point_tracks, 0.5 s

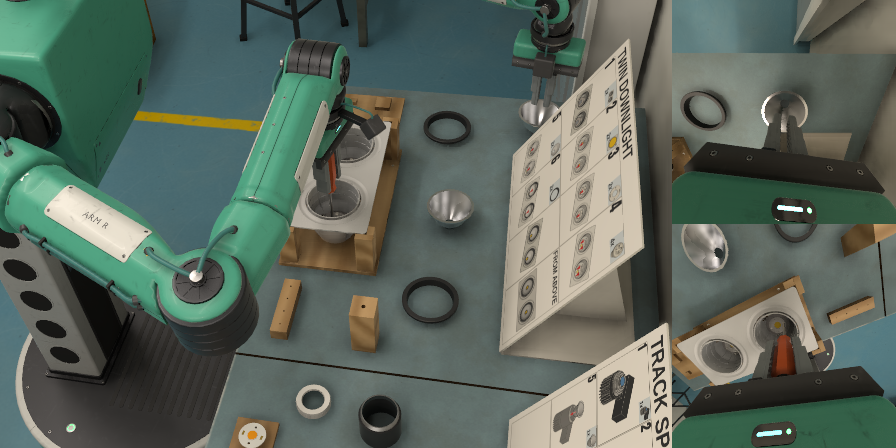R -11 -71 1305, 7 67 74, -43 69 -58, 25. L 362 -223 1503, 6 67 74, 93 23 -28, 9. Base. Camera 1868, -6 -67 -74
0: (321.0, 116.5, 1.217)
1: (334.1, 167.1, 1.318)
2: (321.2, 186.2, 1.292)
10: (549.4, 40.0, 1.414)
11: (549.1, 98.1, 1.499)
12: (532.3, 94.9, 1.507)
base: (0.000, 0.000, 0.000)

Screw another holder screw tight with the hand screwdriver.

0: (321.5, 119.9, 1.222)
1: (331.0, 175.3, 1.316)
2: (325.3, 183.8, 1.305)
10: (549.4, 40.1, 1.414)
11: (549.2, 98.1, 1.499)
12: (532.3, 95.0, 1.507)
